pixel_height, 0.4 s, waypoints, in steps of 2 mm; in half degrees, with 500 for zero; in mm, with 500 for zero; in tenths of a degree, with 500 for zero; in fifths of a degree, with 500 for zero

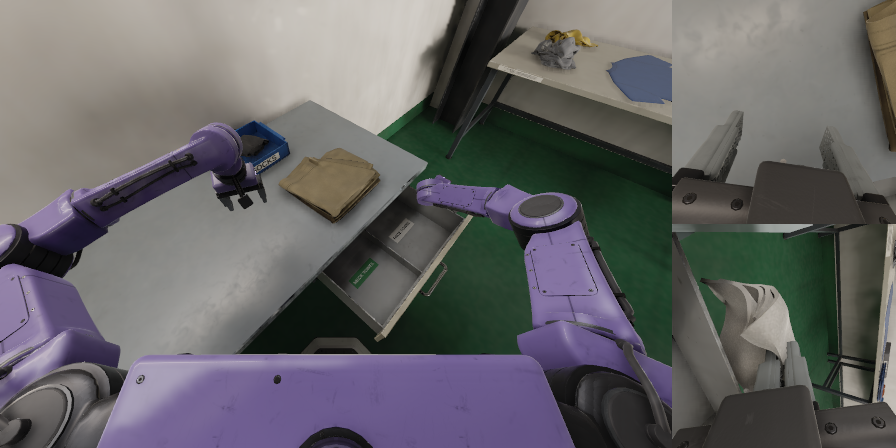R 411 659 590, 55 57 61, 39 -82 42, 8. L -248 490 391, -9 98 15, 94 3 34, 80. Base. Head 0 57. Camera 1453, 0 84 54, 100 0 0

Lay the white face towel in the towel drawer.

R415220358485499514496 L246200482 B500500500
